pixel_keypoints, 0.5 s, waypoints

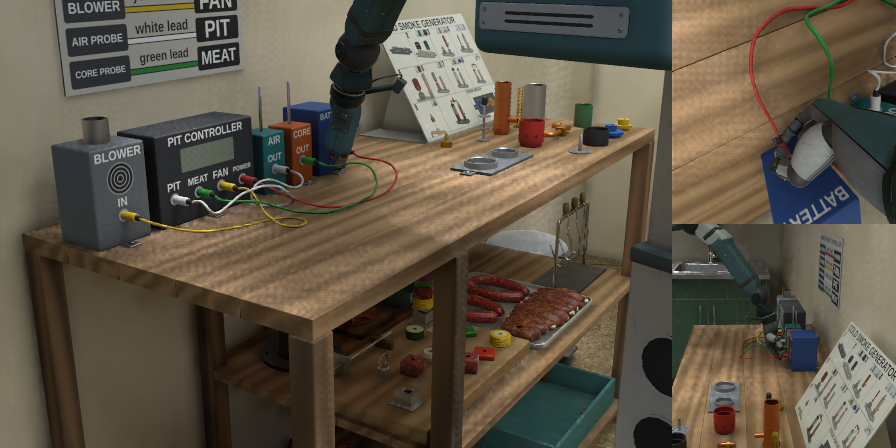R 18 -137 1592, 3 30 95, -36 89 -27, 3, tips 17 33 107, 19 56 109, 6 45 63. Base. Camera 1192, -2 -95 -30

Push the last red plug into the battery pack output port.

R504357503507389502504400503t500506496i503488492m500500500 B500500500
